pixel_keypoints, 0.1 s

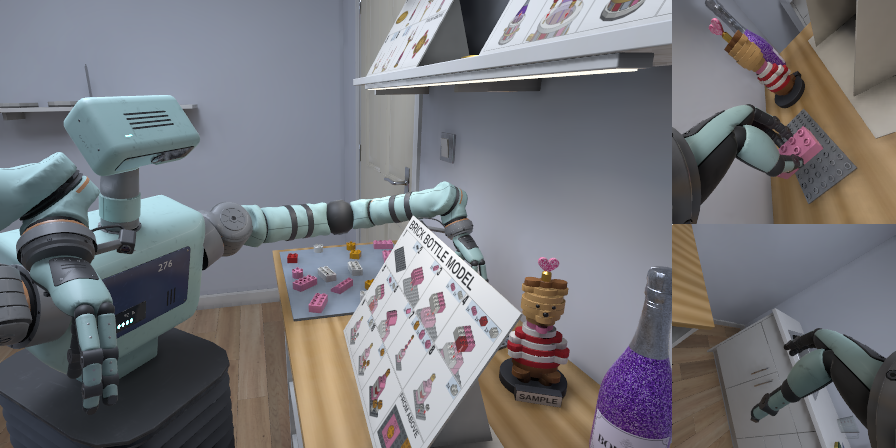R -224 141 377, 2 100 -3, 69 -3 -73, 81, tips 13 -10 103, 18 89 104, 3 89 105. L 297 140 945, 2 96 29, -45 -25 86, 20, tips 13 -19 105, 20 -51 106, 3 -53 105. Base. Camera 504, -2 -96 -29

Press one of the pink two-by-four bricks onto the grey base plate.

R252533500240713500268753500t500500500 L638521494629593487637599500t502474491i497518492m501509496 B500500500
